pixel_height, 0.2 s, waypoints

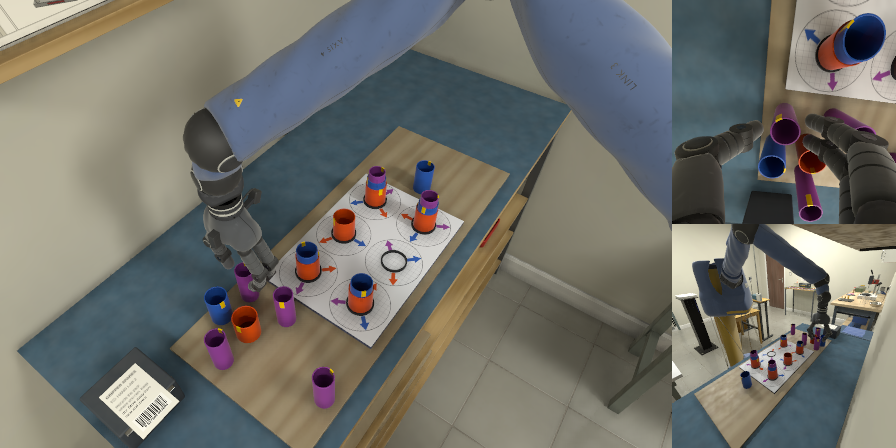R -186 784 558, 0 100 0, 84 0 -54, 53, tips 0 -39 177, 15 37 178, -15 37 178. Camera 887, 0 76 65, 100 0 0

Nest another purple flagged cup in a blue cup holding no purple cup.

R242268103500500500477t500513500i500488500m500487500
